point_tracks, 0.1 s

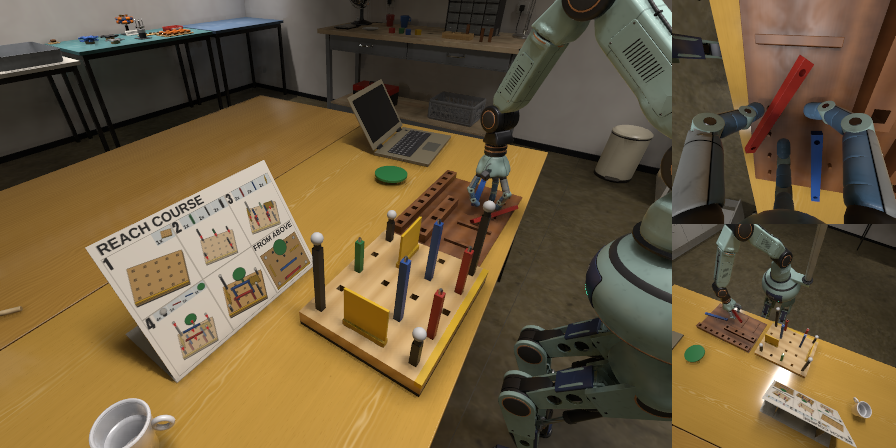R 466 -68 1111, 8 88 46, -43 -39 81, 52, tips 0 -34 147, 30 17 147, -29 16 147. Base. Camera 1373, -1 -81 -58
0: (492.8, 162.9, 1.056)
1: (497.4, 204.9, 1.082)
2: (479.1, 196.9, 1.140)
3: (0.000, -0.034, 0.147)
4: (0.030, 0.017, 0.147)
5: (-0.029, 0.016, 0.147)
base: (0.000, 0.000, 0.000)

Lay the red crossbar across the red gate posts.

0: (492.7, 164.0, 1.057)
1: (497.3, 205.9, 1.083)
2: (478.9, 197.9, 1.142)
4: (0.029, 0.017, 0.147)
